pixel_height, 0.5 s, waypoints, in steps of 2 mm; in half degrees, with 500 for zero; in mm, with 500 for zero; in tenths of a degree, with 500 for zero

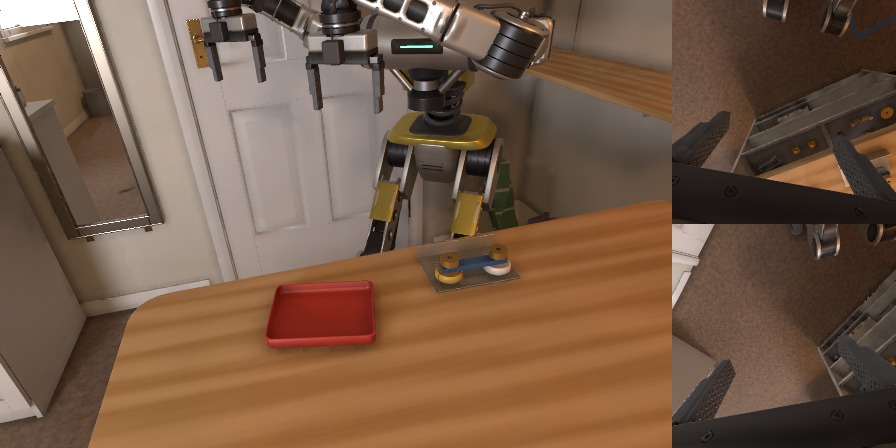R -231 191 1000, 0 100 0, 89 0 -46, 110. L 0 218 793, 0 100 0, 89 0 -46, 110. Base. Camera 1189, -5 51 86, 100 9 0

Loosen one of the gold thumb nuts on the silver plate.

R238075499500500500500 L346103486500500500500 B575500500
